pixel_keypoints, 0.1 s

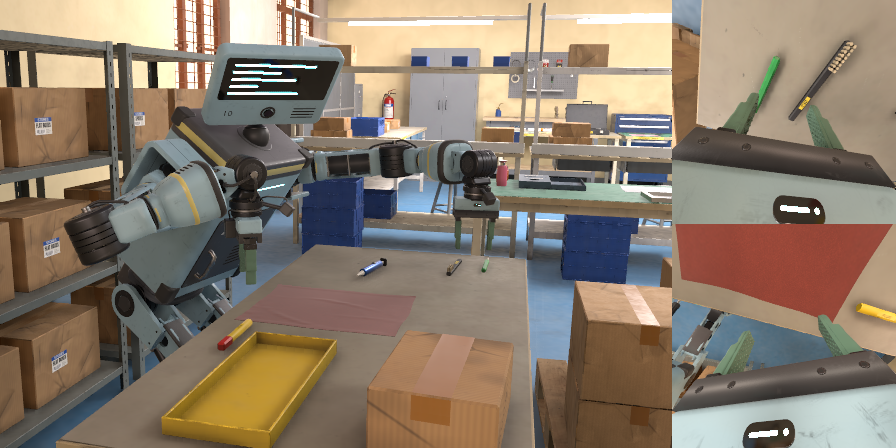R -184 100 1435, 0 98 20, 26 19 -95, 90. L 353 53 1772, -2 98 20, -100 -3 5, 68. Base. Camera 449, 1 -98 -19

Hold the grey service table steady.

R429484525423556523437576527 L648465503630532506662535500 B500500500
